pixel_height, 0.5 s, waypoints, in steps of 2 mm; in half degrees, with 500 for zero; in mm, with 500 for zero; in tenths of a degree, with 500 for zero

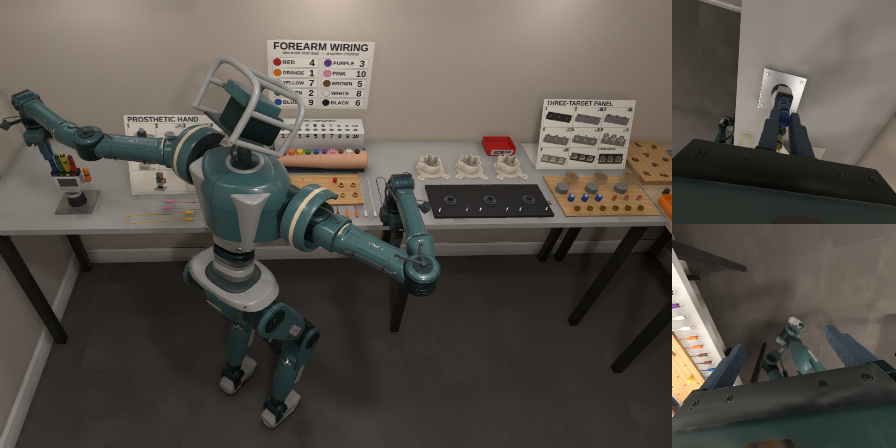R 239 1099 1060, 0 100 0, 15 0 -99, 110. L -925 1095 1374, 0 100 0, -9 0 100, 15. Base. Camera 2120, 4 71 71, 100 -6 0

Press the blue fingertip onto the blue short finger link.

R389235511500500500500 L048155511500500500485 B500500500
